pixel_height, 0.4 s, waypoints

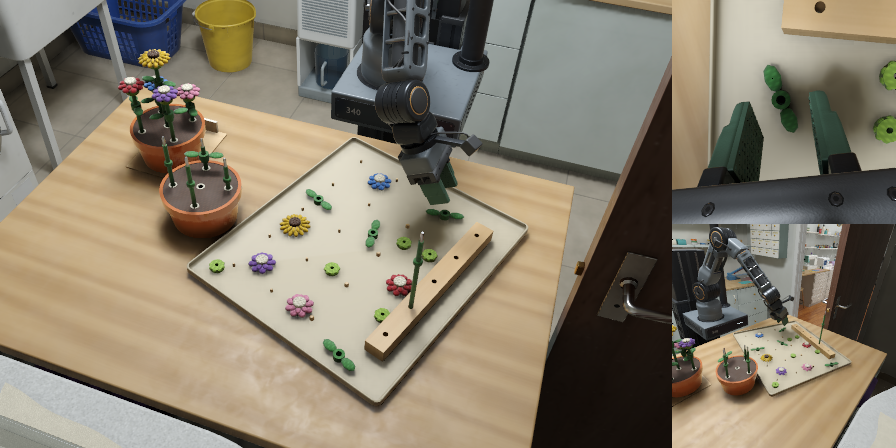R 209 821 900, 45 87 -20, -40 0 -92, 38. Base. Camera 898, 1 71 70, 100 -2 0

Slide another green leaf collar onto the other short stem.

R451199053500496499500 B500500500
